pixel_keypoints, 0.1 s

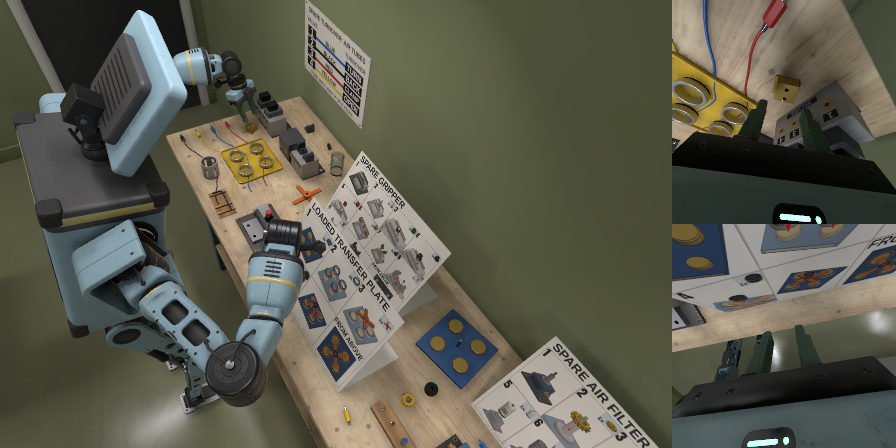R -127 153 1141, -7 61 79, 51 70 -50, 31. L -330 -415 1694, 19 70 69, 48 -67 56, 46. Base. Camera 1170, 6 -61 -79

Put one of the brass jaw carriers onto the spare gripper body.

R449548500 L404304514419339514409353514
